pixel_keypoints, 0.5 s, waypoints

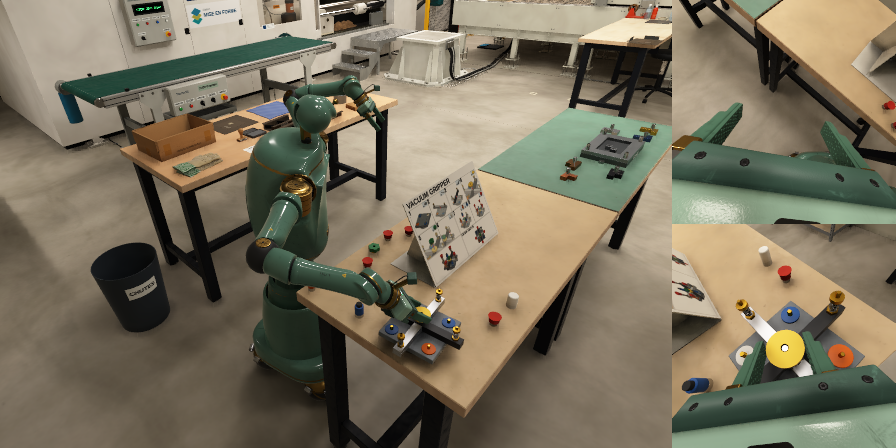R 234 242 1165, 74 41 53, 29 51 -81, 51. L 198 -454 1918, 63 72 29, -25 54 -80, 110. Base. Camera 953, -5 -84 -55

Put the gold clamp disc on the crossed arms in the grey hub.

R554619511578627507588649515 L526318500 B500500500
